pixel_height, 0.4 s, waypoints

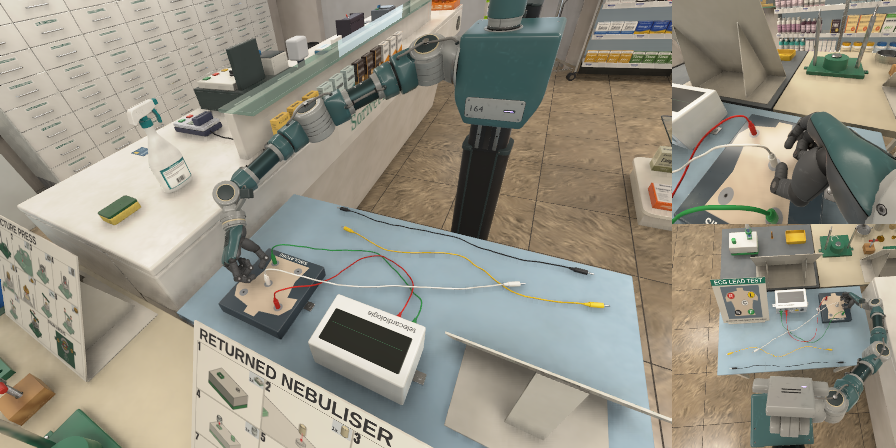R -267 605 526, 57 77 -29, -45 -1 -89, 11, tips 17 29 106, 17 66 107, 6 44 73, -10 40 66, -21 39 60. Base. Camera 669, -8 66 75, 99 12 0

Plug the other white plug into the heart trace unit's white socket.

R262256119500496502501t500500500i500500500m500500500r500500499l500500499 B500500500
